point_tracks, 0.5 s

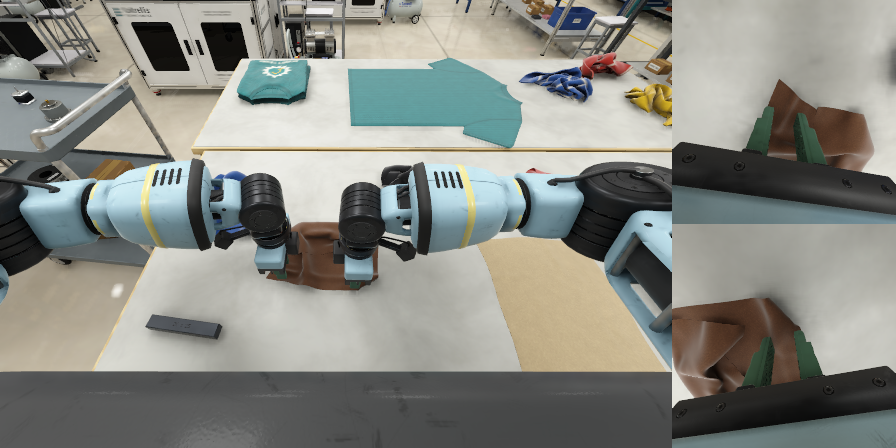R 40 112 562, 0 62 79, -2 79 -62, 26. L -117 94 576, 0 61 79, 1 -79 61, 26. Base. Head 0 52. Camera 1358, 0 -62 -79
0: (357.4, 244.1, 0.467)
1: (353.4, 265.6, 0.576)
2: (353.9, 285.1, 0.547)
10: (271.3, 234.4, 0.481)
11: (283.0, 256.8, 0.590)
12: (280.1, 275.5, 0.562)
base: (0.000, 0.000, 0.000)
head: (0.000, 0.908)

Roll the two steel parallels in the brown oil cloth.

0: (357.5, 246.7, 0.477)
1: (353.6, 267.3, 0.585)
2: (354.1, 286.6, 0.557)
10: (272.8, 236.6, 0.490)
11: (284.0, 258.3, 0.599)
12: (281.3, 276.8, 0.571)
head: (-0.001, 0.907)
